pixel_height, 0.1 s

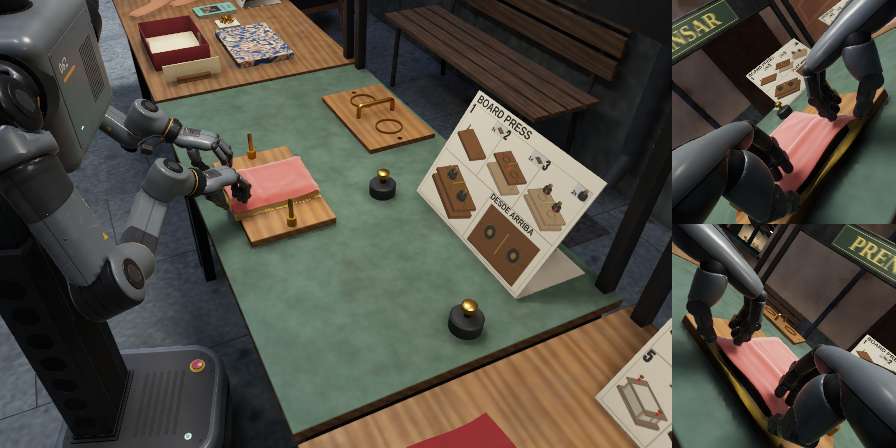R -261 828 1066, 21 95 22, 66 -30 68, 20, tips 17 28 124, 25 65 125, 6 65 125, -14 65 121. L -312 828 1187, 31 95 1, -95 31 -3, 22, tips 17 -28 124, 25 -65 124, 6 -66 124, -14 -65 121. Base. Camera 899, 0 65 76, 100 1 0

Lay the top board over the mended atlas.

R228199071500500500503t500499500i500501500m500501500r500501500 L215170071500500500506t500502500i500498500m500498500r500498500 B500500500
